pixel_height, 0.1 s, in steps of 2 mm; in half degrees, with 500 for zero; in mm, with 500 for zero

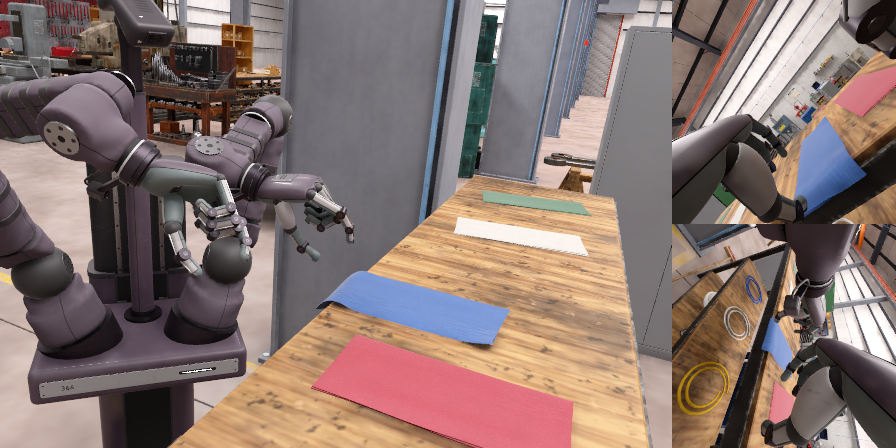R -138 282 658, 50 75 -43, 72 -8 69, 37, tips 15 5 140, 15 78 141, 6 35 80, -9 32 70, -22 32 63. L 14 309 813, 63 78 -2, -72 60 35, 37, tips 15 -5 139, 15 -79 141, 6 -35 80, -9 -32 70, -22 -32 62. Camera 1575, 2 32 95, 100 -7 0

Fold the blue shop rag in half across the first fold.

R218259646500500500499t500500500i500500499m501500500r500500501l500500500 L326261619494500487500t500500500i500500499m500500500r500500500l500500500
